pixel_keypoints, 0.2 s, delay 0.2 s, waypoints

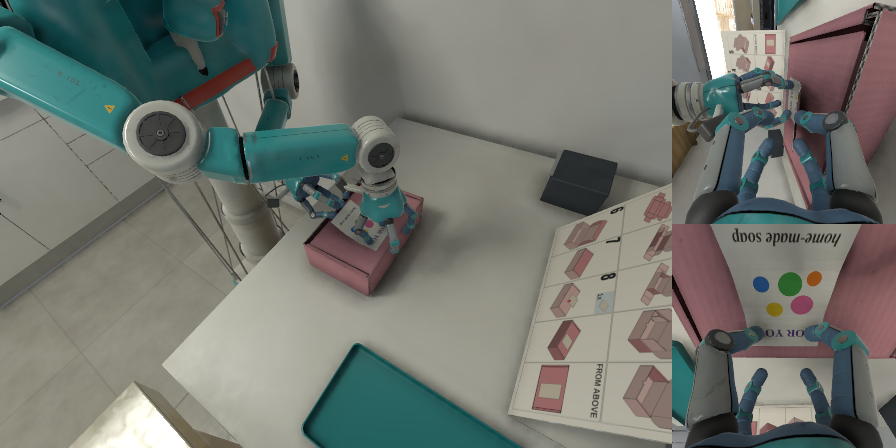R 105 21 643, 22 68 70, 96 -28 -3, 61, tips 0 -37 123, 38 0 123, 0 37 123, -37 0 123. L 5 -42 677, 81 53 -23, -49 84 21, 34, tips 0 24 123, 24 0 123, 0 -24 123, -24 0 123. Base. Camera 605, -11 -64 -76

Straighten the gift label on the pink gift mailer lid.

R542454515530528511570511510t500500501i504500501m500499500r501500500 L452425504490483505504448504t500501500i500500499m500500500r500500500 B500500500
